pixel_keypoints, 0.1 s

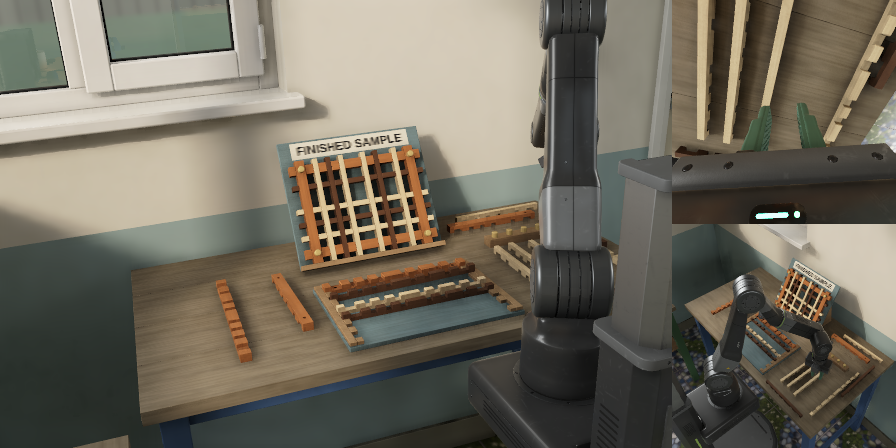R 523 16 1515, 5 93 36, 80 -25 54, 28. Base. Camera 1481, -6 -93 -36

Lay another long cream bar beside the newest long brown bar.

R758427515746506518763499513 B500500500
